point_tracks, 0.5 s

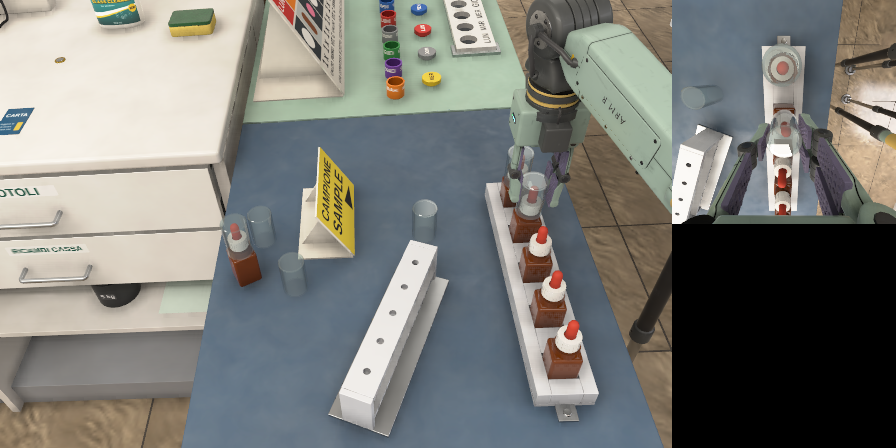R 273 -50 858, 7 70 71, 100 -5 -6, 35. Base. Camera 715, -8 -70 -71
0: (547.5, 115.5, 0.772)
1: (512.3, 187.7, 0.859)
2: (552.8, 185.8, 0.856)
base: (0.000, 0.000, 0.000)

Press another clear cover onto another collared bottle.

0: (547.9, 116.2, 0.773)
1: (516.4, 188.2, 0.859)
2: (550.0, 186.6, 0.856)
